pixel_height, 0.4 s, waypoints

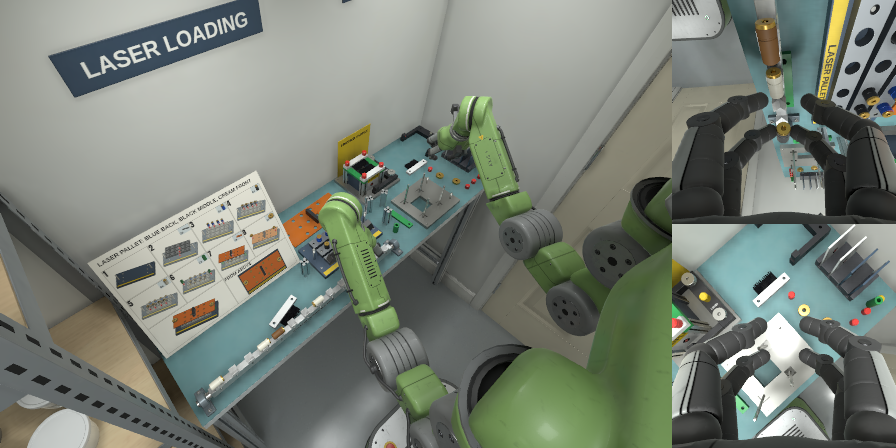R 332 707 854, -1 87 50, 100 0 2, 30, tips 19 -23 146, 18 23 147, -18 23 147, -18 -23 147. L 88 799 543, 30 92 25, -59 -3 80, 30, tips 18 23 147, 18 -23 147, -18 -14 148, -18 14 148. Base. Camera 874, 0 78 62, 100 0 0

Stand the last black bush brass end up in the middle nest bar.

R442150166500500500501t500500500i500500500m500500500r500501500 L356241071472530549500i500500500m500506498r500494498 B500500500
